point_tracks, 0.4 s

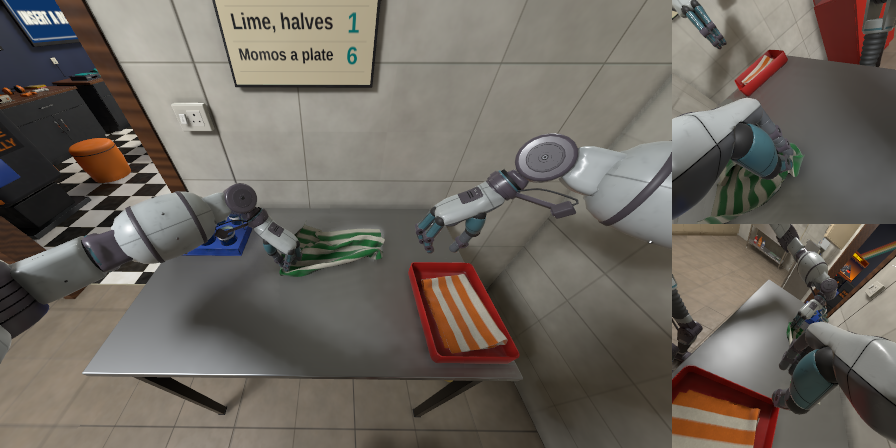R 263 53 553, 0 73 68, -100 -6 7, 38, tips 21 29 153, 29 87 154, 6 87 154. L -161 130 727, 0 73 69, -96 -19 19, 0, tips 21 -45 154, 30 -62 155, 5 -61 154. Base. Head 0 43. Camera 1502, 0 -73 -68
0: (459.8, 206.4, 0.471)
1: (453.5, 245.2, 0.551)
2: (429.5, 243.6, 0.555)
3: (0.021, 0.029, 0.153)
4: (0.029, 0.087, 0.154)
5: (0.006, 0.087, 0.154)
10: (279.0, 237.8, 0.644)
11: (282.5, 262.4, 0.729)
12: (288.2, 263.7, 0.725)
13: (0.021, -0.045, 0.154)
14: (0.030, -0.062, 0.155)
15: (0.005, -0.061, 0.154)
base: (0.000, 0.000, 0.000)
head: (0.000, 0.750)

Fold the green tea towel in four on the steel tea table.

0: (459.7, 206.4, 0.472)
1: (453.6, 245.1, 0.552)
2: (429.5, 243.6, 0.556)
10: (277.7, 238.6, 0.642)
11: (281.2, 263.4, 0.726)
12: (286.9, 264.7, 0.722)
13: (0.025, -0.080, 0.139)
14: (0.028, -0.039, 0.144)
15: (0.007, -0.051, 0.149)
